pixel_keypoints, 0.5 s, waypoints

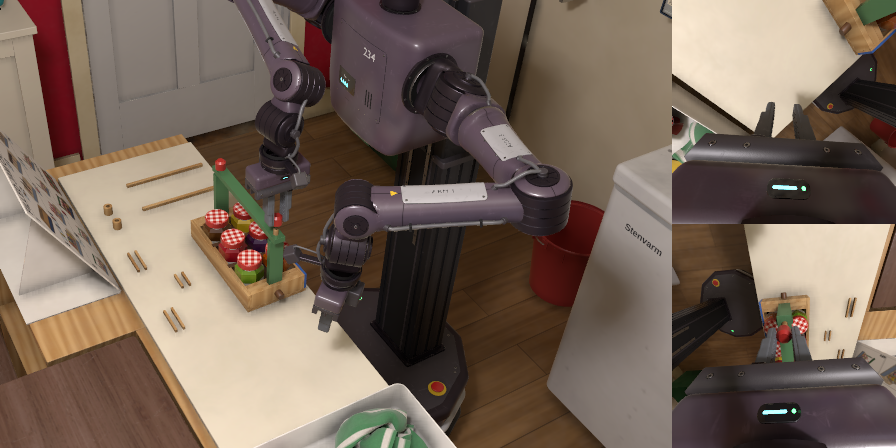R -111 -15 1651, -7 77 64, -84 30 -45, 21. L -15 169 1579, -16 65 74, 32 -67 67, 26. Base. Camera 1280, 7 -77 -64

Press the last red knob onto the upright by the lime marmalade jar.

R442414501445488498436493504 L502578500 B500500500
